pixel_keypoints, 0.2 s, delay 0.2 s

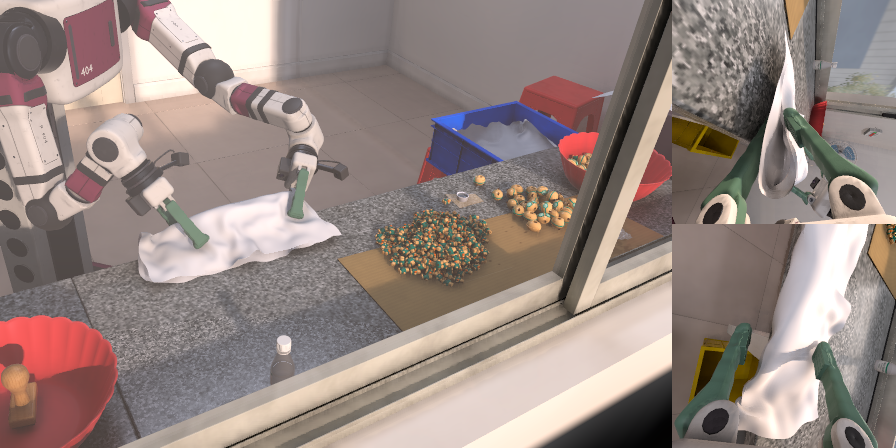R -262 22 1127, 54 75 38, 50 7 -86, 77. L -79 -18 1195, -7 81 -58, 29 -54 -79, 2. Camera 1433, 8 -83 -56

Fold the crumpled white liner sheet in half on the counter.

R312450500348519498361529514 L464413500460479498457490502
